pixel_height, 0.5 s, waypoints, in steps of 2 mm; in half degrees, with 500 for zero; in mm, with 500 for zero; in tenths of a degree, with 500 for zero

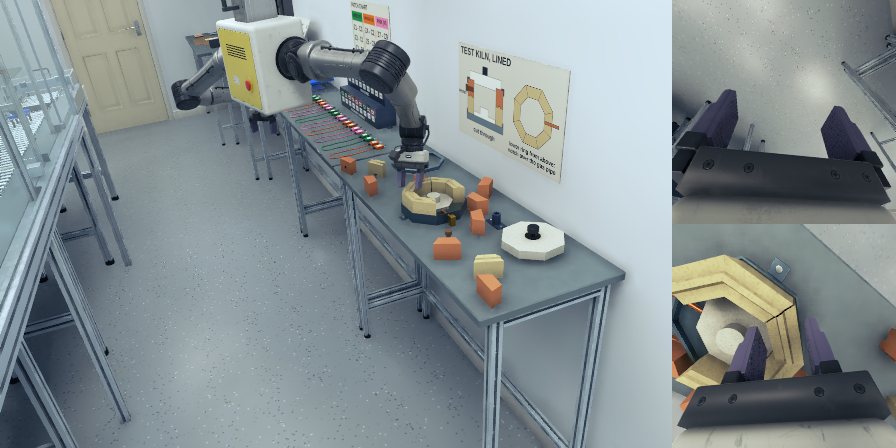R 148 703 1498, -13 95 -27, -89 0 45, 44. L -418 753 2354, 0 100 0, 89 0 -46, 94. Base. Camera 1636, -6 48 88, 99 12 0

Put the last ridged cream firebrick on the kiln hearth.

R434197478512548452504 L263129441 B500500500
